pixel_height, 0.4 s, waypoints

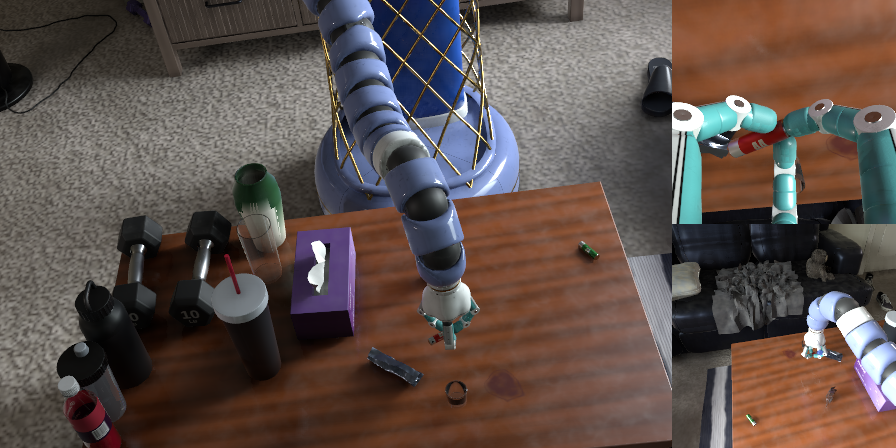R 18 1345 1013, 3 100 1, 82 -2 -57, 10, tips 0 -15 132, 8 4 131, -12 8 132. Camera 1404, -11 71 70, 99 15 0

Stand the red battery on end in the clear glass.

R450339082503555485490t500504498i495498497m505496497
